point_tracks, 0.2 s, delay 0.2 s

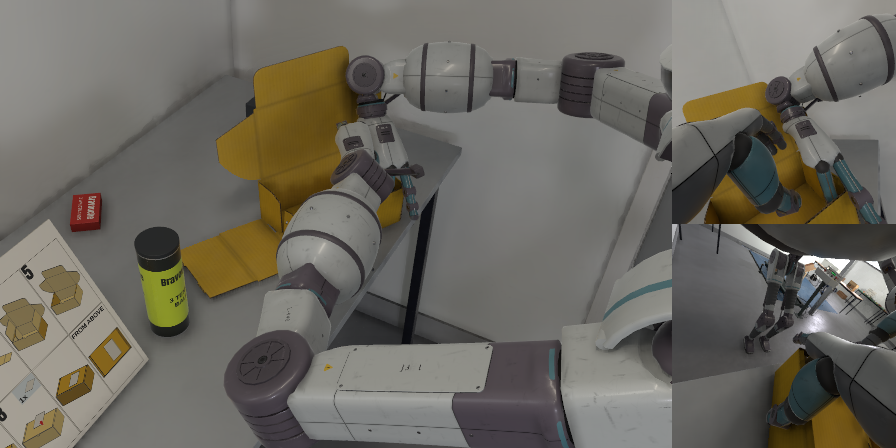R 110 -74 1575, -5 74 68, 31 65 -69, 85, tips 24 19 157, 37 173 125, 5 77 158. L 51 -123 1460, 8 28 96, 28 91 -29, 74, tips 21 -10 153, 30 -104 154, 6 -105 154. Base. Camera 1810, 4 -76 -65
0: (390.7, 145.1, 1.494)
1: (376.9, 174.8, 1.612)
2: (394.0, 204.7, 1.539)
3: (0.024, 0.019, 0.157)
4: (0.037, 0.173, 0.125)
5: (0.005, 0.077, 0.158)
10: (356.9, 139.4, 1.345)
11: (367.0, 183.3, 1.446)
12: (353.6, 142.0, 1.474)
13: (0.021, -0.010, 0.153)
14: (0.030, -0.104, 0.154)
15: (0.006, -0.105, 0.154)
base: (0.000, 0.000, 0.000)

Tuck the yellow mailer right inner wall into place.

0: (390.8, 145.4, 1.495)
1: (378.1, 177.0, 1.607)
2: (392.9, 202.8, 1.545)
3: (0.025, 0.028, 0.157)
5: (0.006, 0.066, 0.156)
10: (357.0, 139.7, 1.346)
11: (367.0, 183.5, 1.447)
12: (353.6, 142.3, 1.474)
13: (0.021, -0.011, 0.153)
